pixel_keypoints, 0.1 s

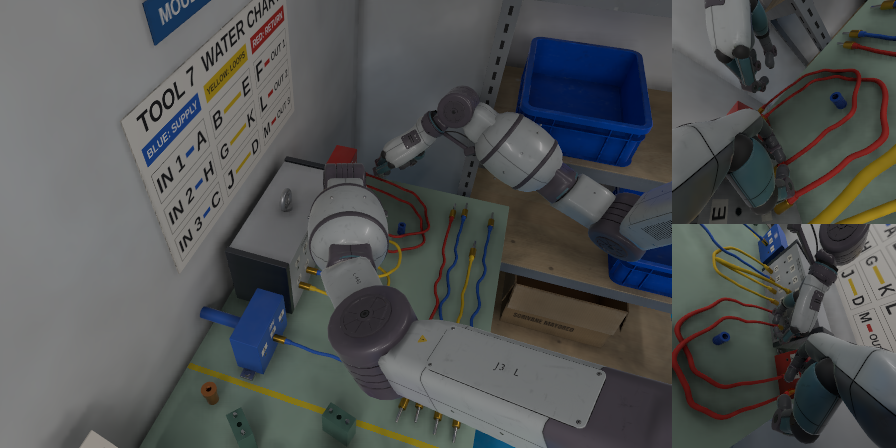R 150 -144 1303, -14 29 95, -91 33 -24, 12, tips 24 35 133, 26 81 135, 9 54 93. L 16 -10 1267, -26 64 72, -33 65 -69, 0, tips 26 -44 133, 27 -69 136, 9 -56 79. Base. Camera 961, 0 -68 -73

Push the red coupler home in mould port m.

R568388500562413501549421499t500500500i500501500m500500500 L520445500505498500508490500t499503499i500496498m500500507
